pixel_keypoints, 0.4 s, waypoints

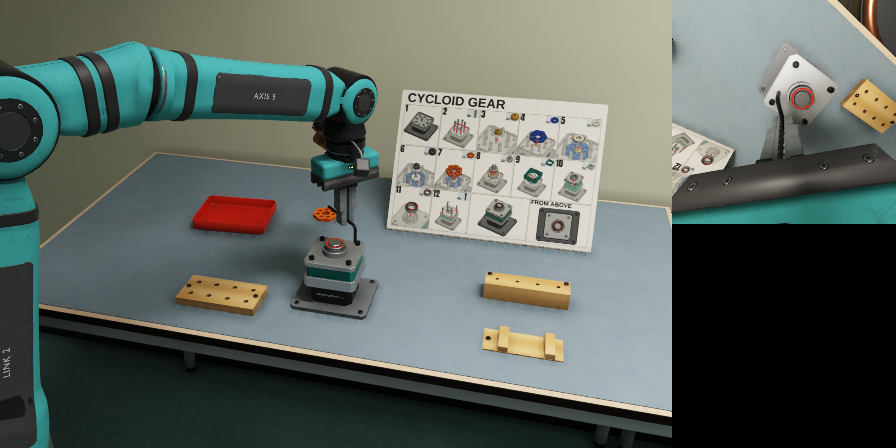R 16 -13 1239, 1 87 49, -86 26 -45, 4. Camera 749, -1 -87 -49

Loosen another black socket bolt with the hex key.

R513398495518490492507491498
